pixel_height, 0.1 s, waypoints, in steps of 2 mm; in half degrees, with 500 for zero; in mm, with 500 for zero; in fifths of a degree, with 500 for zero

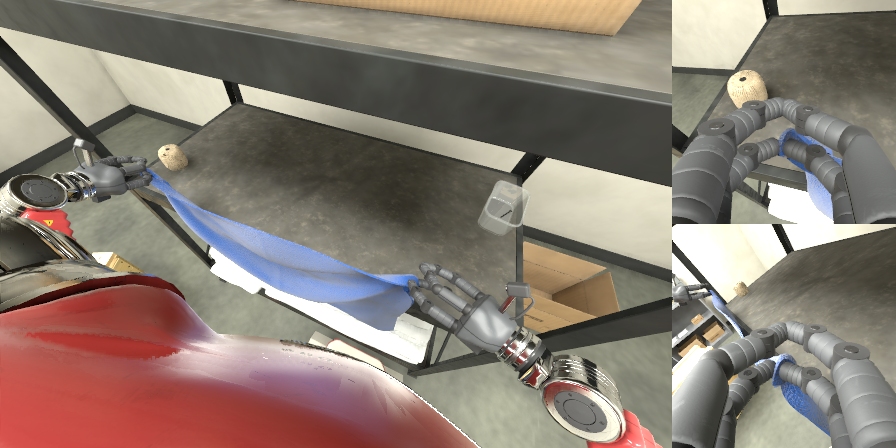R 166 419 176, -62 21 76, 74 48 47, 0, tips 18 -2 147, 18 6 149, -18 3 144, -18 -13 149. L -522 420 488, 10 45 89, 97 16 -19, 0, tips 18 4 146, 18 -5 148, -18 -9 144, -18 7 143. Head 25 54. Camera 1437, 0 81 58, 100 0 0

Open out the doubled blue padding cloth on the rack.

R424276508500502499500t500532477i500453461m500464472r500547466 L142166508500500500501t500469478i500545462m500536475r500465475
